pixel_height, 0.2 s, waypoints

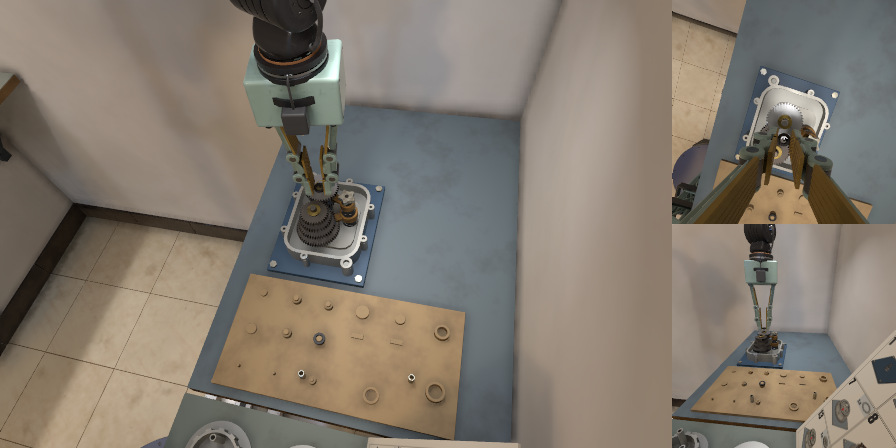R -88 588 460, 0 100 -1, 100 0 -6, 19. Camera 733, -8 84 53, 100 10 0

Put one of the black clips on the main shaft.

R317173140502500500495
